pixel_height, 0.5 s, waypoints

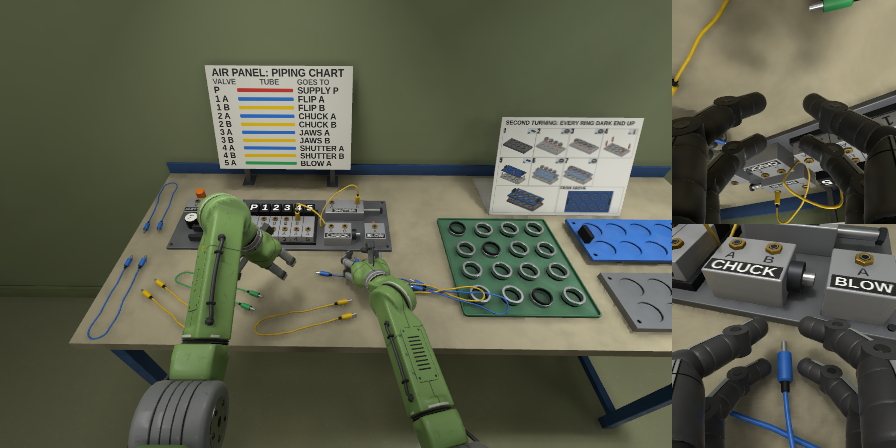R 61 716 563, -22 50 84, 97 0 25, 21, tips 19 -19 146, 18 19 147, -18 18 147, -18 -19 147. L -142 637 485, 22 93 30, -82 0 57, 26, tips 18 21 147, 18 -21 147, -18 -21 147, -18 21 147. Base. Head 0 46. Camera 744, 0 72 70, 100 0 0

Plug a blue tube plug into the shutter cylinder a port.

R357258026500500500489t500505500i500494500m500494500r500507500 L276263107500500500499t500500500i500500500m500500500r500501500 B500500500
